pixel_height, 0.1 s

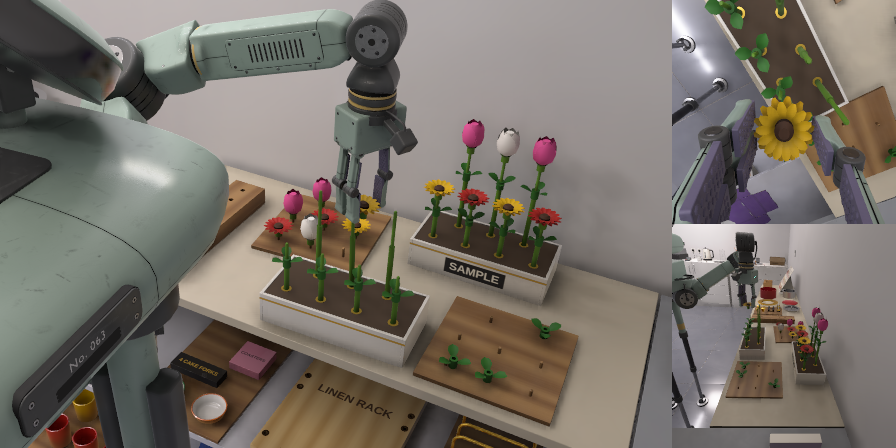R 63 544 889, 0 100 1, 82 0 58, 44. Base. Camera 799, 2 55 83, 100 -4 0

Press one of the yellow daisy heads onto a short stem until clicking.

R362226214499499499498 B500500500
